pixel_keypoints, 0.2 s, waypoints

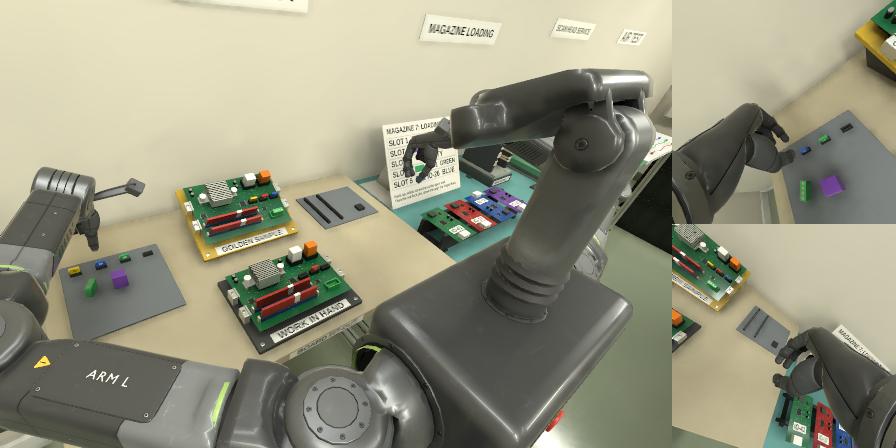R 197 -123 877, -16 79 59, -59 -55 59, 15, tips 15 32 125, 24 61 126, 6 62 125, -10 41 66, -22 39 59. L -511 35 738, -19 76 62, 59 59 -55, 5, tips 15 -32 125, 15 -61 126, 7 -43 74, -10 -40 66, -22 -39 60. Camera 638, 16 -79 -59

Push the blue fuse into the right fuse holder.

R593357500t500499500i501500500m500500500r500500500l501500500 L237467516254541513251528517t500501500i500500500m500499499r500500500l500500500
